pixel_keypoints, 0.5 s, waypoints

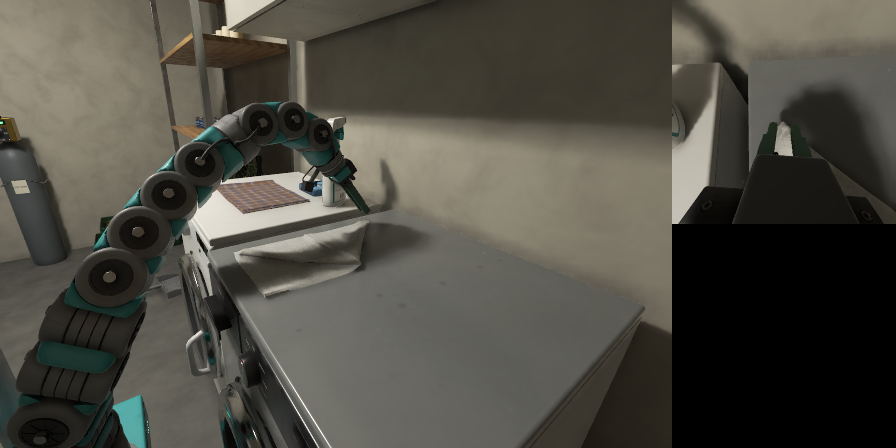R 71 -44 809, 54 66 52, 40 34 -85, 20. Camera 1155, 2 -93 -37

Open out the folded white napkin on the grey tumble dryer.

R432427358464487355464498333
